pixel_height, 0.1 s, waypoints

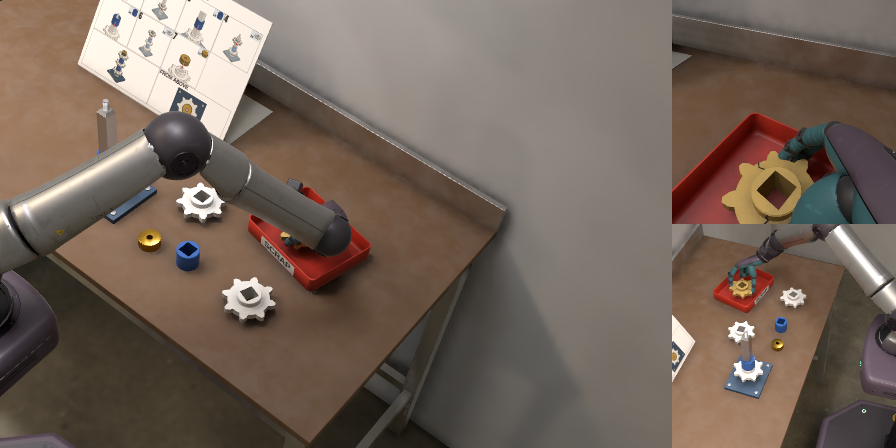R 131 1285 1178, -40 86 32, 61 0 79, 75, tips 15 0 125, 23 89 125, 6 92 126, -10 43 56, -22 42 51. Camera 1320, 11 73 68, 99 -15 0

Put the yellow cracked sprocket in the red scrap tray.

R303229029500498500485t500514501i502494501m499491500r500500500l501499501
